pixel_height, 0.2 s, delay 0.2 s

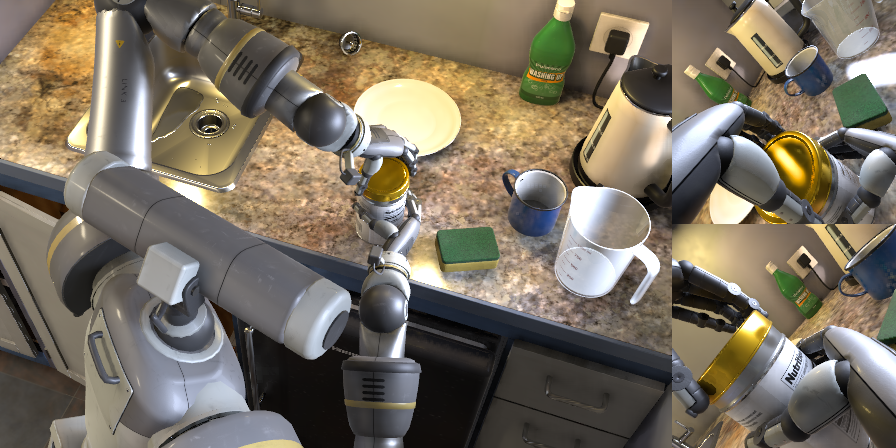R 98 1063 863, -47 0 88, 88 -1 47, 74, tips 14 -4 104, 17 86 105, 3 79 106, -10 80 103, -24 89 85. L 102 1005 856, 8 100 4, -89 9 -44, 79, tips 12 9 104, 18 -82 106, 4 -84 106, -11 -81 102, -23 -79 90. Camera 1137, 2 80 61, 100 -2 0

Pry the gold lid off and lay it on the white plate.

R380199071499500500485t500540498i498482503m501488498r500494500l500500500 L386175138499500501485t499458501i499520501m500513500r501506500l500500500
